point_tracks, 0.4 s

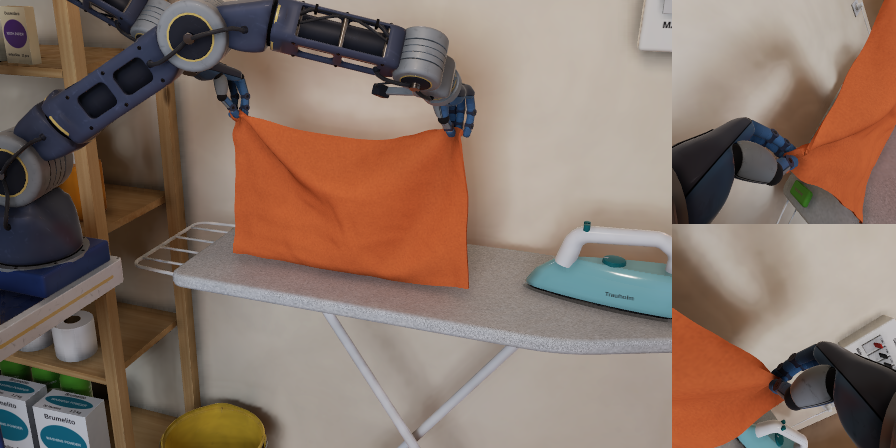R 200 -158 1160, 19 77 61, 50 -61 62, 0, tips 15 38 101, 19 49 106, 7 48 106, -10 41 103. L -191 -214 1309, 22 92 34, -69 39 -62, 0, tips 14 -39 101, 18 -51 106, 6 -49 105, -10 -42 102. Camera 1465, 0 -93 -36
0: (445.5, 66.4, 1.087)
1: (449.6, 133.4, 1.154)
2: (454.2, 127.3, 1.166)
3: (0.015, 0.038, 0.101)
4: (0.019, 0.049, 0.106)
5: (0.007, 0.048, 0.106)
6: (-0.010, 0.041, 0.103)
10: (219.0, 49.9, 1.268)
11: (231.9, 113.8, 1.302)
12: (239.9, 110.8, 1.315)
13: (0.014, -0.039, 0.101)
14: (0.018, -0.051, 0.106)
15: (0.006, -0.049, 0.105)
16: (-0.010, -0.042, 0.102)

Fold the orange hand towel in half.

0: (455.6, 57.8, 1.064)
1: (460.9, 125.7, 1.132)
2: (466.0, 119.3, 1.144)
3: (0.019, 0.069, 0.080)
4: (0.016, 0.023, 0.091)
5: (0.004, 0.034, 0.099)
10: (212.5, 39.7, 1.250)
11: (224.4, 105.3, 1.277)
12: (232.6, 102.9, 1.290)
13: (0.019, -0.069, 0.080)
14: (0.016, -0.025, 0.092)
15: (0.004, -0.036, 0.099)
16: (-0.010, -0.043, 0.102)
